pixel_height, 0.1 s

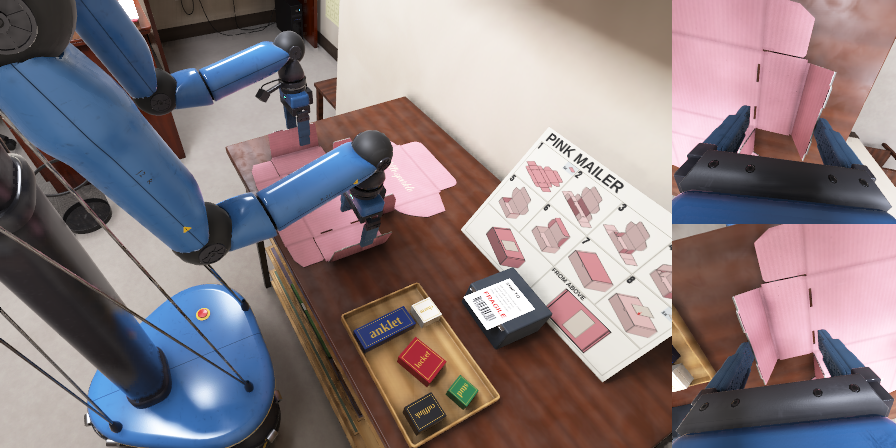R 67 678 587, -5 99 11, -42 -12 90, 91. L -85 677 914, 6 99 -11, -42 12 90, 91. Base. Camera 764, 2 76 65, 100 -3 0

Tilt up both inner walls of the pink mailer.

R360235067496500499499 L294133065503500502499 B500500500
